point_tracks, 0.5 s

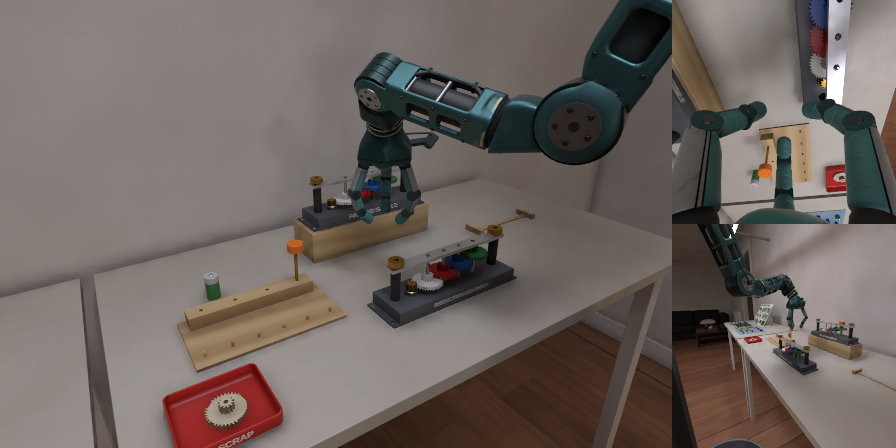R 87 -21 798, 4 92 40, -15 40 -90, 46, tips 0 -31 153, 27 16 152, -27 16 152. Base. Camera 1257, -3 -92 -40
0: (383.8, 145.4, 0.750)
1: (384.5, 204.4, 0.827)
2: (382.5, 218.3, 0.768)
3: (0.000, -0.031, 0.153)
4: (0.027, 0.016, 0.152)
5: (-0.027, 0.016, 0.152)
base: (0.000, 0.000, 0.000)

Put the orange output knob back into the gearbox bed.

0: (331.7, 149.9, 0.742)
1: (330.2, 209.2, 0.820)
2: (337.8, 223.1, 0.760)
